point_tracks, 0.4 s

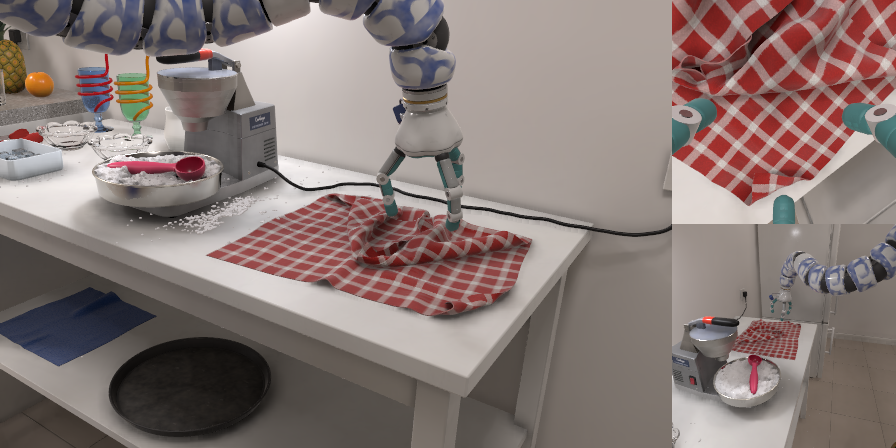R 141 -27 901, 14 87 47, 97 -3 -24, 96, tips 0 -60 147, 47 27 147, -47 27 147. Camera 406, 3 -93 -36
0: (426.6, 125.9, 0.845)
1: (392.8, 206.0, 0.915)
2: (474.0, 203.1, 0.887)
3: (0.000, -0.060, 0.147)
4: (0.047, 0.027, 0.147)
5: (-0.047, 0.027, 0.147)

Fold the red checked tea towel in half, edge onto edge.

0: (425.6, 145.3, 0.823)
1: (407.0, 223.7, 0.896)
2: (466.9, 221.0, 0.870)
3: (0.000, -0.047, 0.147)
4: (0.031, 0.017, 0.147)
5: (-0.030, 0.018, 0.147)
